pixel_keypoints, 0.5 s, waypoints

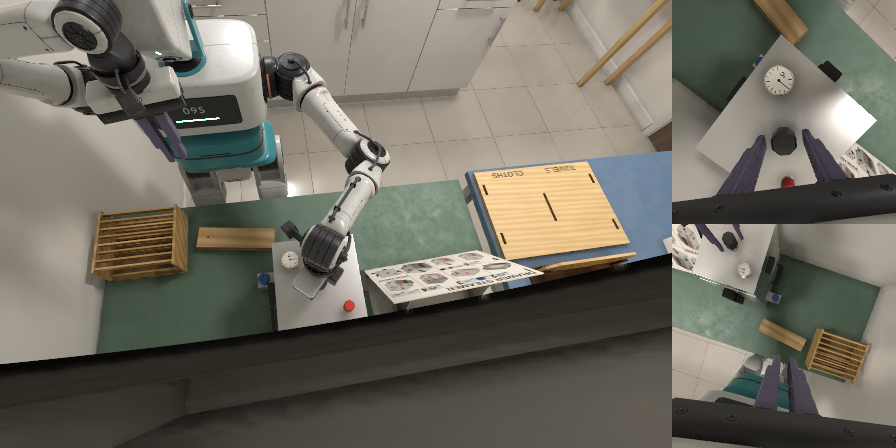R -320 -142 638, -2 45 89, -95 28 -16, 12. L -41 138 770, -7 39 92, 55 -75 36, 59. Base. Camera 1056, 8 -39 -92

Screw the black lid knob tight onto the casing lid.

L484566499482560501482608499
